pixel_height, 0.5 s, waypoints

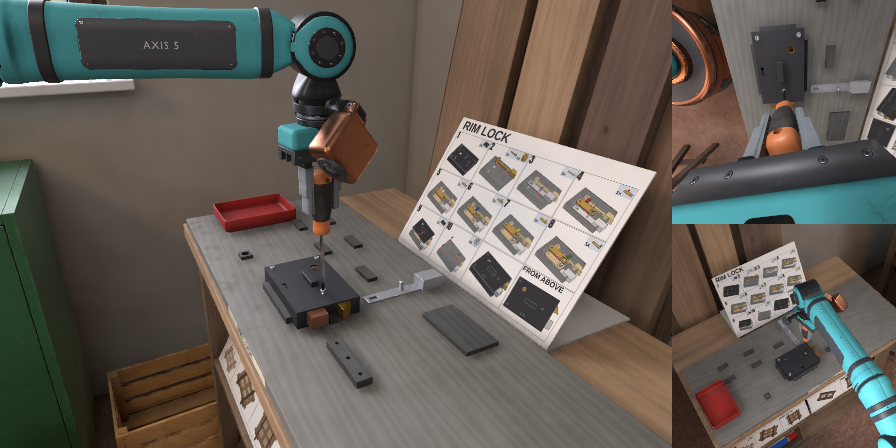R -23 269 681, 0 100 0, 82 0 57, 33. Camera 478, 0 41 91, 100 0 0

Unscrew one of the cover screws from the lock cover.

R318204207500401501490
